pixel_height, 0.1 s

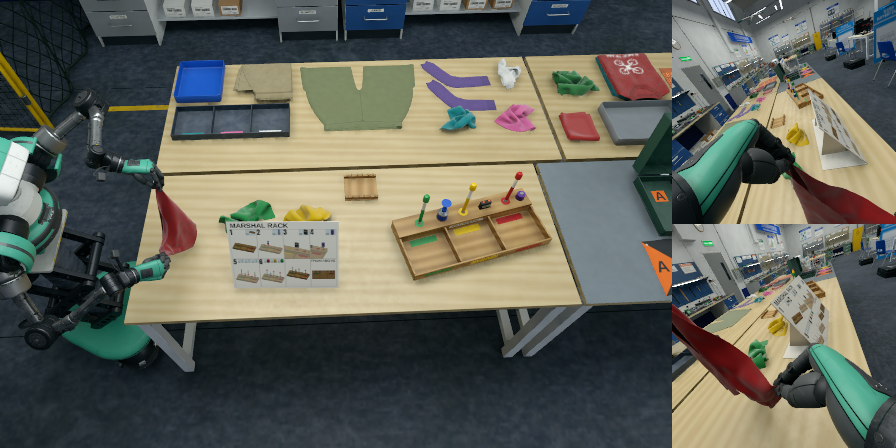R -642 1522 825, 0 59 81, 100 -2 2, 0, tips 15 43 125, 22 50 126, 7 49 126, -12 47 121, -28 49 110. L -628 1328 991, 35 92 -19, -91 29 -30, 0, tips 13 -47 123, 23 -50 126, 3 -50 126, -12 -47 122, -27 -49 110. Base. Camera 1725, 0 84 53, 100 0 0

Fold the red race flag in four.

R158257218486500499500t505538478i497478488m498488493r500500500l500500500 L156187391496505505500t507467480i496522490m501512493r500500500l500499500
